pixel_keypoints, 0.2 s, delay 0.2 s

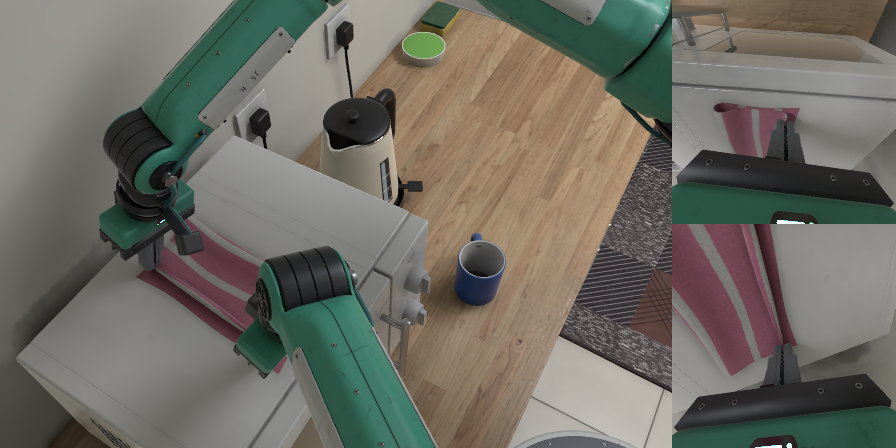R -250 46 864, -20 60 77, -62 53 -58, 2. L -77 146 778, -23 41 88, -62 63 -46, 2. Camera 1000, -5 -61 -79

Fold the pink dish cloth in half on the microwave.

R311469494327537505297569485 L453638497421705488451656507
